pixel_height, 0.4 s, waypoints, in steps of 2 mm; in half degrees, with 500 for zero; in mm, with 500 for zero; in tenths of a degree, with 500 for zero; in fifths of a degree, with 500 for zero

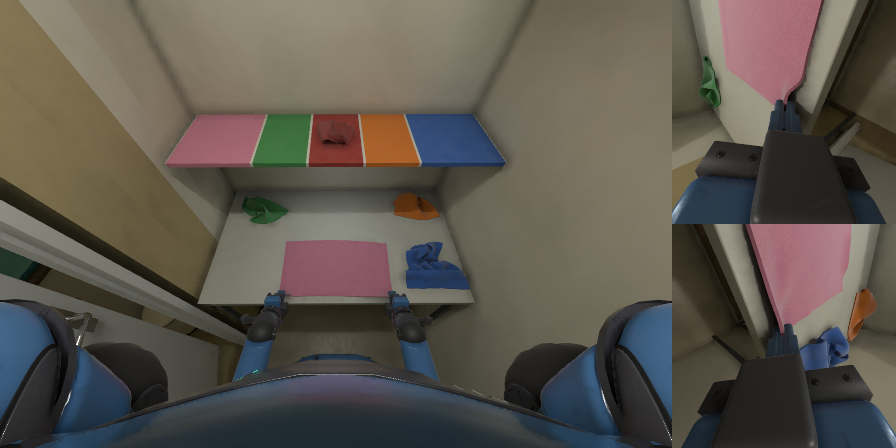R 216 856 278, 0 68 73, 0 -73 68, 3. L -210 854 280, 1 68 73, 0 73 -68, 3. Base. Head 0 54. Camera 1697, 0 81 58, 100 0 0

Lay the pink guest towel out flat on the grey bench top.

R391293421498500500515 L280293422498500500509 B500500500
